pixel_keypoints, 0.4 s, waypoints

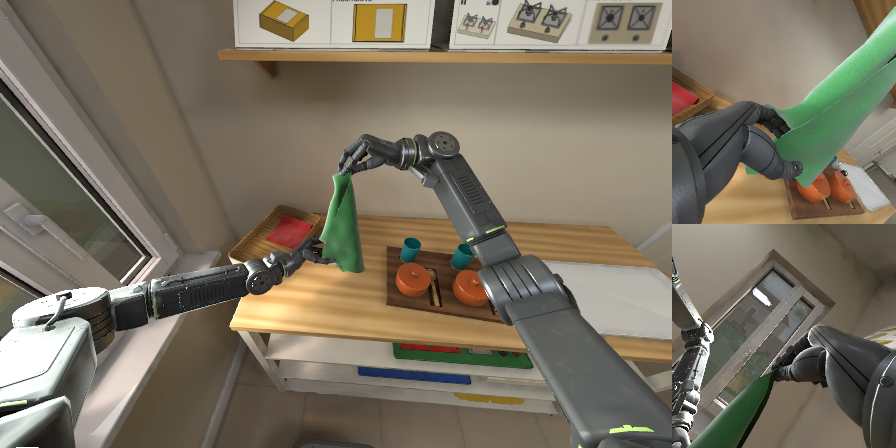R 18 -111 468, -81 48 32, -57 -57 -59, 0, tips 10 34 106, 20 40 105, 4 42 107, -8 36 47, -18 35 43. L -10 77 615, 98 15 9, -4 67 -74, 42, tips 12 -12 104, 20 -67 105, 5 -67 105, -8 -34 55, -18 -33 50. Base. Head 4 42. Camera 1528, 0 -74 -67

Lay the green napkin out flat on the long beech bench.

R559367500t505525491i497490496m500488493r500500500l500500500 L447534490491554498492533482t500492500i500507500m500508500r500500500l500500501
